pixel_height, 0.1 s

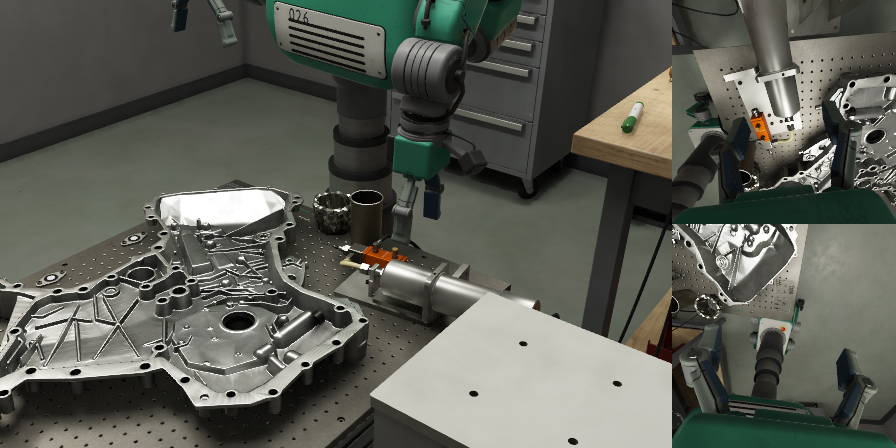R -220 364 1315, 0 100 0, -72 0 69, 116. L 112 527 966, -2 100 -4, -52 -5 -85, 82. Camera 669, 0 48 88, 100 0 0

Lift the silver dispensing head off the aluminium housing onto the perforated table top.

done
